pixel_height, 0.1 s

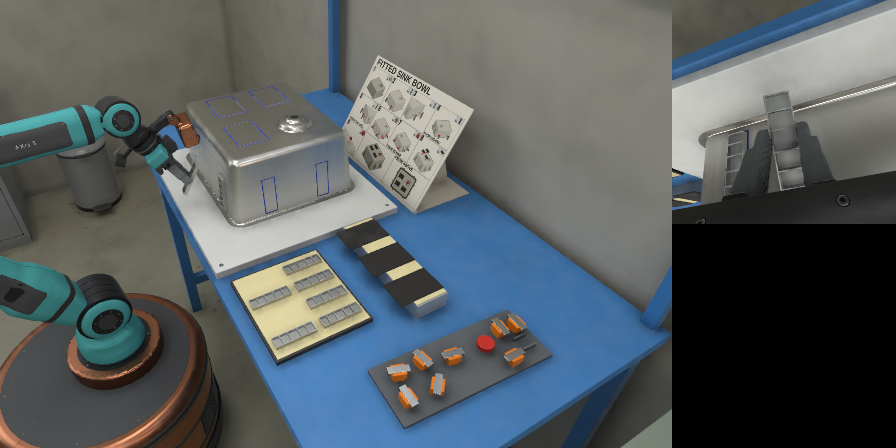R -387 713 1081, 48 85 20, -40 0 92, 25. Base. Camera 794, 0 63 78, 100 0 0

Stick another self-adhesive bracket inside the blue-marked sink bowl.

R184167083507496487475 B500500500
